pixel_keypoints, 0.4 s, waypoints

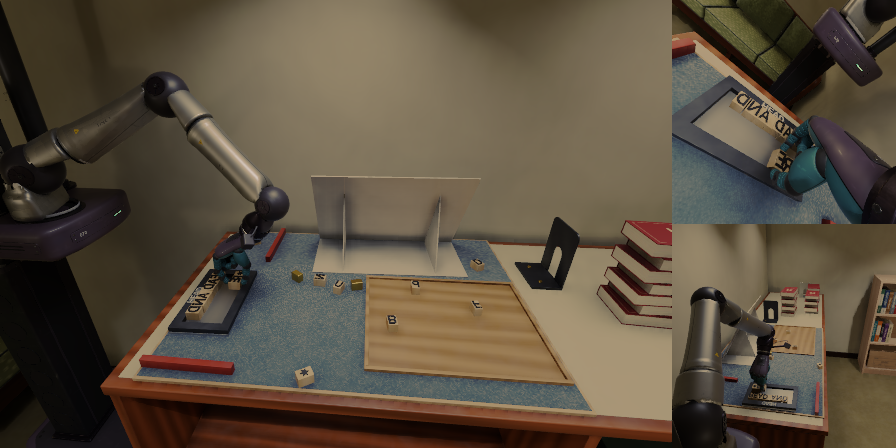R -254 139 850, 1 88 48, -99 -4 9, 18, tips 15 24 124, 15 68 126, 7 45 63, -10 42 56, -22 42 51. Base. Camera 544, -1 -90 -44

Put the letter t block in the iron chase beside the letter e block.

R391493510409555513390555510t500494500i500509500m500499509r500500506l500498506 B500500500
